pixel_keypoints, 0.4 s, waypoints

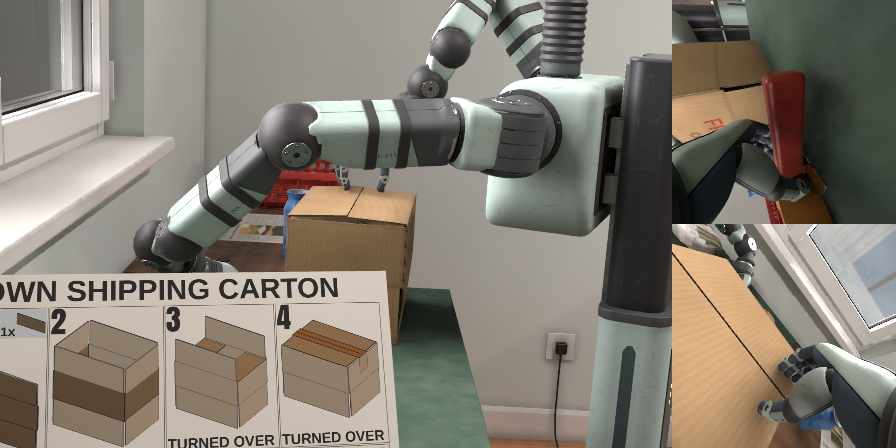R 49 -68 1729, -5 97 22, -100 -6 3, 45, tips 12 11 105, 18 69 105, 3 70 105, -10 71 102. L -195 132 1612, -18 53 83, -98 0 -21, 50, tips 13 -8 104, 17 -71 105, 3 -71 105, -10 -71 102. Base. Camera 1274, 4 -98 -22

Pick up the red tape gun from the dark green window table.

R531340500548445500507441501t501498500i500501500m500500500r500500500 L385566500361621501398620499t500495500i500506500m500505500r500505500 B500500500
